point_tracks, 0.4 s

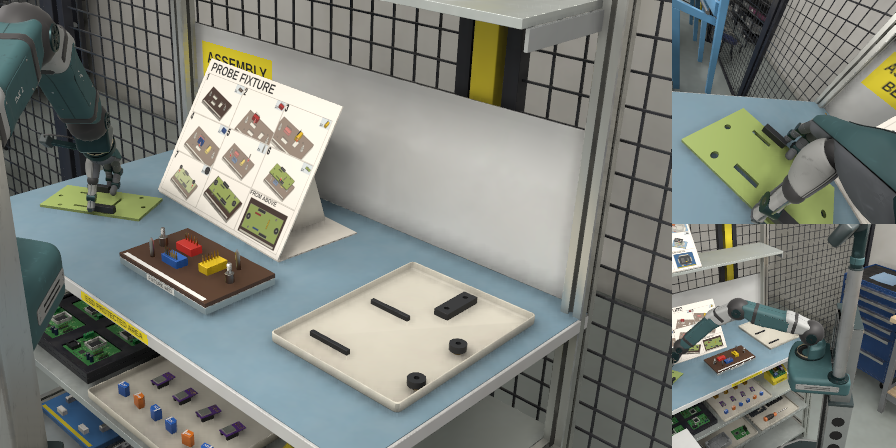R -479 -61 1846, -15 88 46, 19 -43 88, 82, tips 15 -7 125, 21 102 124, 4 78 124. Base. Camera 1608, 1 -91 -42
0: (102.9, 139.6, 1.791)
1: (90.5, 203.7, 1.801)
2: (111.1, 183.7, 1.891)
3: (0.015, -0.007, 0.125)
4: (0.021, 0.102, 0.124)
5: (0.004, 0.078, 0.124)
base: (0.000, 0.000, 0.000)

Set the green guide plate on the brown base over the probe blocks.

0: (100.7, 118.7, 1.771)
1: (90.1, 182.0, 1.790)
2: (107.7, 165.4, 1.865)
3: (0.017, 0.039, 0.125)
4: (0.020, 0.061, 0.124)
